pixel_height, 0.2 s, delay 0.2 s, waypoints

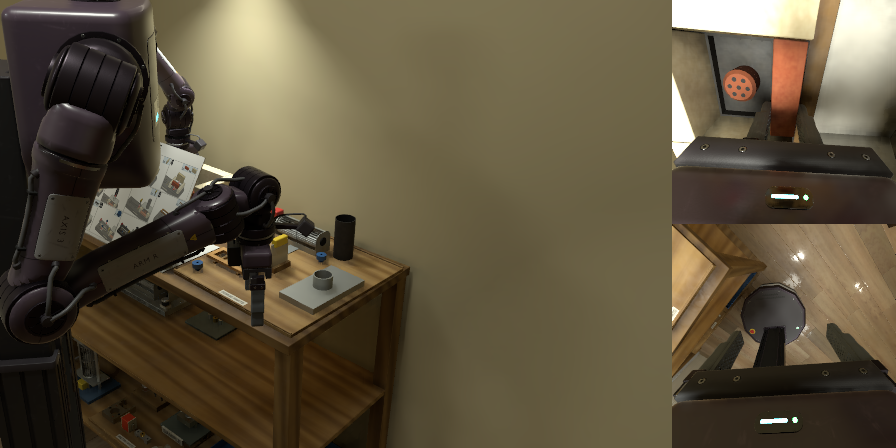R -110 588 959, 0 100 0, 21 0 -98, 110. L -413 681 1719, 0 100 1, -62 1 -78, 32. Base. Camera 776, 2 41 91, 100 -6 0

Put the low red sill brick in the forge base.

R253300187500500500500 L179188086501500501469 B500500500
